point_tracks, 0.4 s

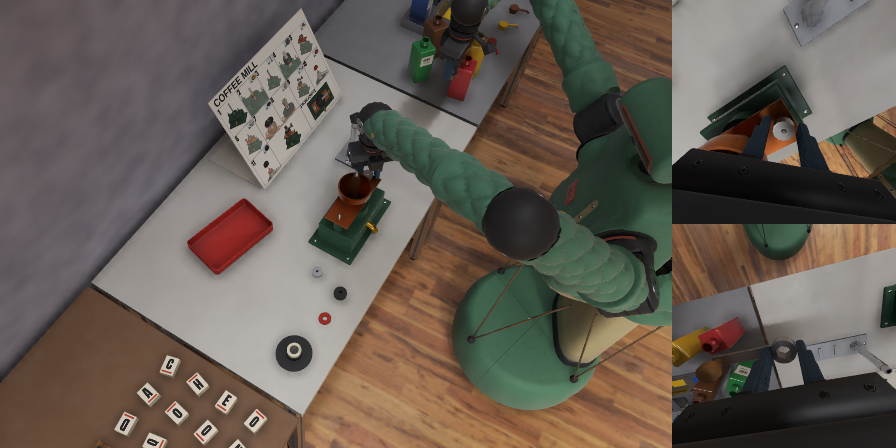R 308 -411 1586, -4 51 86, -51 73 -46, 34. L 83 -127 1524, -4 51 86, 97 -19 16, 36. Camera 1384, 4 -51 -86
0: (460.1, 34.4, 1.483)
1: (454.2, 63.4, 1.598)
2: (445.8, 75.6, 1.574)
10: (371.7, 144.6, 1.421)
11: (377.5, 171.7, 1.529)
12: (356.6, 175.6, 1.520)

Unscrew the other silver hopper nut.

0: (460.1, 34.3, 1.482)
1: (451.7, 67.0, 1.590)
2: (448.4, 71.7, 1.581)
10: (371.5, 144.3, 1.422)
11: (377.8, 173.4, 1.526)
12: (356.1, 173.3, 1.523)
